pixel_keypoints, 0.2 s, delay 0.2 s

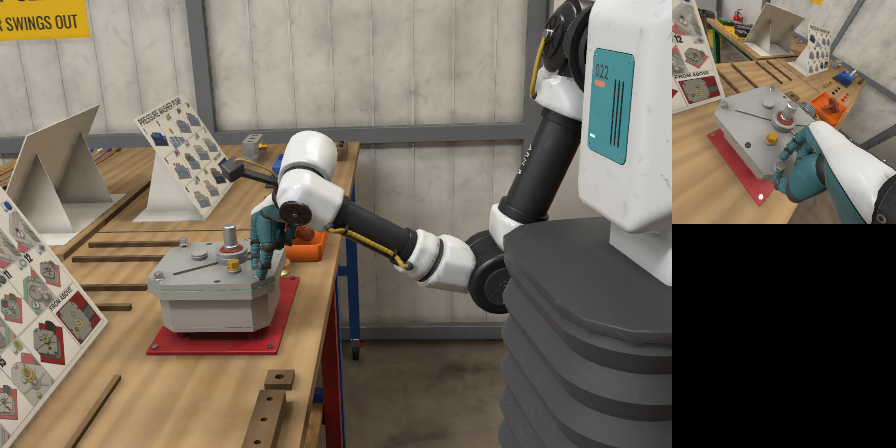R -122 68 1119, -20 95 25, -31 -30 90, 11, tips 14 29 124, 15 65 125, 7 44 65, -10 42 58, -22 41 52. Base. Camera 1442, -4 -94 -32

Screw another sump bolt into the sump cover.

R418452496431564507412560494t501500501i500501501m499500506r500499507l501499505 B500500500
